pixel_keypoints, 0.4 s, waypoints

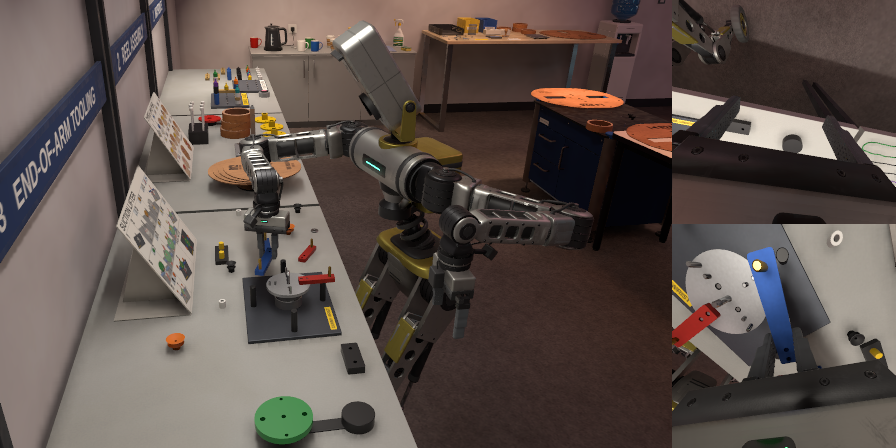R -181 79 1572, -2 90 44, -99 -9 14, 23. L 231 188 1213, -2 90 43, 19 43 -88, 110. Base. Camera 877, 2 -90 -43

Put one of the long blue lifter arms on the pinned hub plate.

R449502432454565437446566432 L616559500622662500599609500 B500500500
